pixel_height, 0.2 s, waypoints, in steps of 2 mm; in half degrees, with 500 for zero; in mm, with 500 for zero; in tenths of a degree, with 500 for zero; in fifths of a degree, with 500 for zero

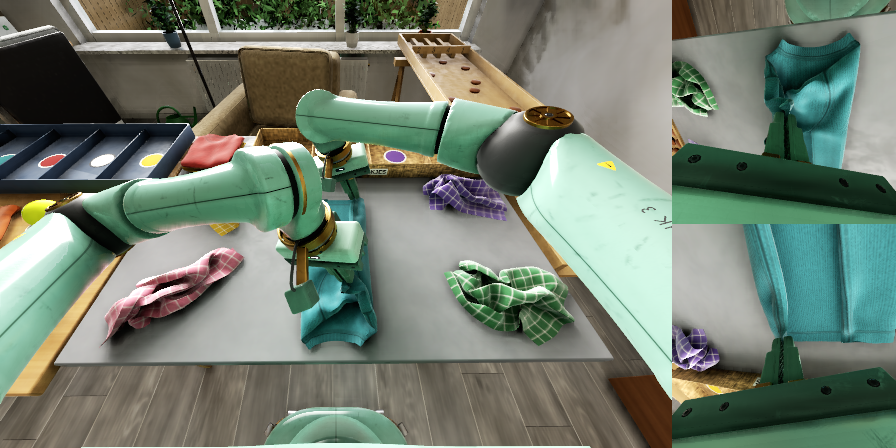R 42 381 397, 33 94 10, -94 33 -1, 2. L 15 344 166, 35 94 0, -91 34 26, 3. Base. Head 0 52. Camera 1205, 0 78 62, 100 0 0

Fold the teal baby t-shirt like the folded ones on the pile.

R349193410501500494498 L333276425504510494497 B500500500 E500500
